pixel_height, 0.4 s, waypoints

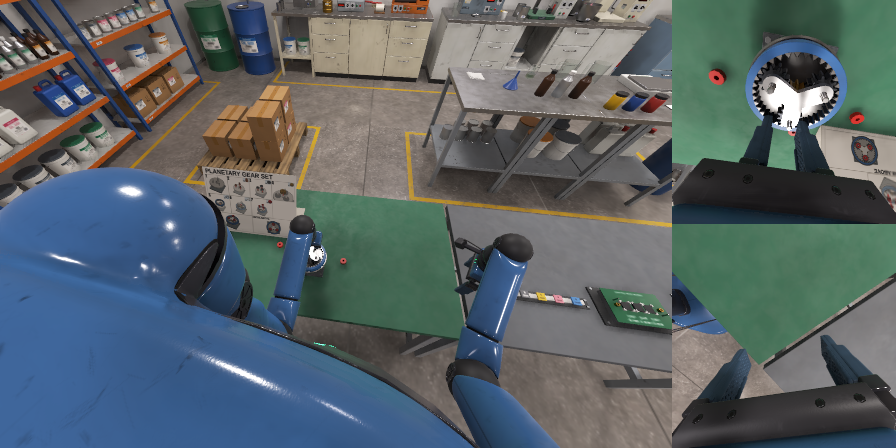R 424 698 289, -2 100 8, 55 -6 84, 94. L -96 785 465, 4 96 28, -99 -1 15, 31. Base. Camera 907, 0 81 59, 100 0 0

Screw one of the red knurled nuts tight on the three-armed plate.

R464276210 L328246120483515505519 B500500500
